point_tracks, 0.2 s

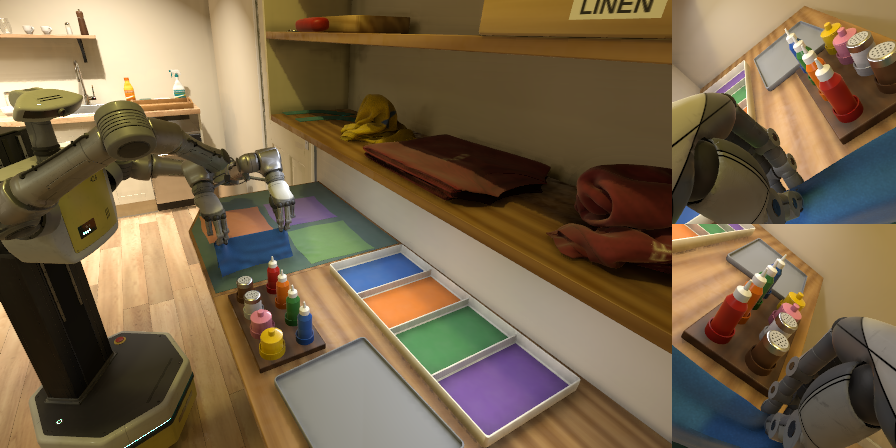R -352 49 1127, 5 94 35, 49 28 -82, 0, tips 18 45 133, 27 57 136, 7 56 134, -11 46 60. L -177 9 1213, 5 94 35, -49 -28 82, 0, tips 18 -44 133, 25 -59 134, 7 -58 134, -12 -46 60. Base. Camera 699, 2 -89 -46
0: (213.9, 201.5, 1.086)
1: (219.5, 238.0, 1.136)
2: (221.0, 240.0, 1.119)
3: (0.018, 0.045, 0.133)
4: (0.027, 0.057, 0.136)
5: (0.007, 0.056, 0.134)
6: (-0.011, 0.046, 0.060)
10: (277.4, 190.4, 1.171)
11: (280.2, 224.7, 1.221)
12: (282.5, 226.5, 1.205)
13: (0.018, -0.044, 0.133)
14: (0.025, -0.059, 0.134)
15: (0.007, -0.058, 0.134)
16: (-0.012, -0.046, 0.060)
base: (0.000, 0.000, 0.000)

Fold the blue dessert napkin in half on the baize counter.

0: (213.1, 202.9, 1.098)
1: (218.7, 238.9, 1.148)
2: (220.2, 240.9, 1.132)
3: (0.019, 0.058, 0.128)
4: (0.024, 0.049, 0.133)
5: (0.006, 0.051, 0.132)
10: (276.8, 191.7, 1.182)
11: (279.4, 225.5, 1.233)
12: (281.6, 227.3, 1.217)
13: (0.018, -0.055, 0.128)
14: (0.024, -0.053, 0.132)
15: (0.006, -0.052, 0.131)
